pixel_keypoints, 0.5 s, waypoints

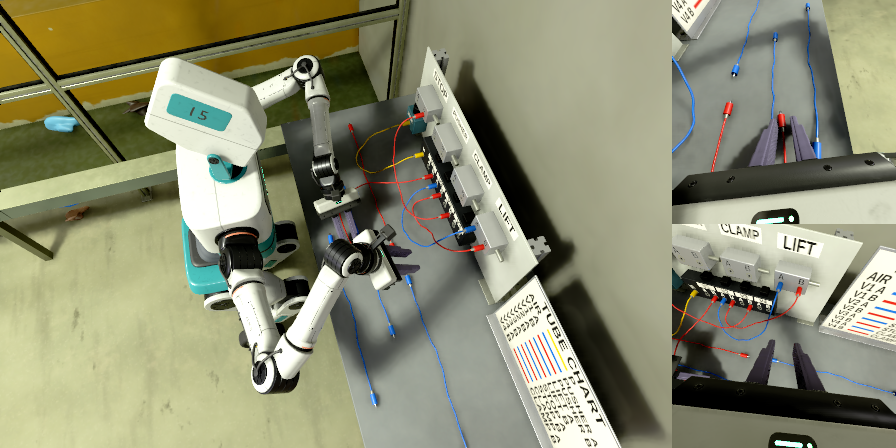R 181 91 1076, 64 9 76, 38 83 -42, 33. L 46 62 1349, 30 87 39, -91 38 -15, 24. Base. Camera 2109, -3 -44 -90

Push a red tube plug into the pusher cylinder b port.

R545552500 L503482502508538502520529502 B500500500
